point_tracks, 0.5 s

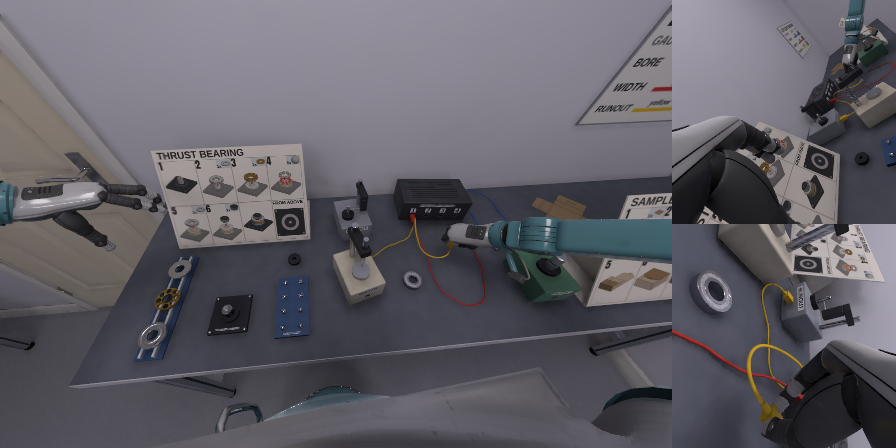R 338 54 653, 15 26 95, -91 -34 23, 3, tips 15 34 124, 16 59 125, 6 45 62. L -392 3 435, 27 47 84, -75 65 -12, 96, tips 15 12 123, 21 -106 124, 4 -106 125. Base. Camera 601, 0 -66 -75
0: (468.2, 232.5, 0.538)
1: (455.0, 242.8, 0.650)
2: (447.0, 240.1, 0.655)
3: (0.015, 0.034, 0.124)
4: (0.016, 0.059, 0.125)
5: (0.006, 0.045, 0.062)
10: (50.3, 187.8, 0.334)
11: (107.5, 244.5, 0.428)
12: (158.4, 205.4, 0.442)
13: (0.015, 0.012, 0.123)
14: (0.021, -0.106, 0.124)
15: (0.004, -0.106, 0.125)
base: (0.000, 0.000, 0.000)

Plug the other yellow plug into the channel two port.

0: (460.6, 225.1, 0.570)
1: (442.7, 235.5, 0.686)
2: (436.1, 234.8, 0.686)
3: (0.018, 0.061, 0.112)
4: (0.021, 0.032, 0.112)
5: (0.006, 0.045, 0.063)
10: (50.4, 187.7, 0.334)
11: (107.5, 244.5, 0.429)
12: (158.5, 205.4, 0.442)
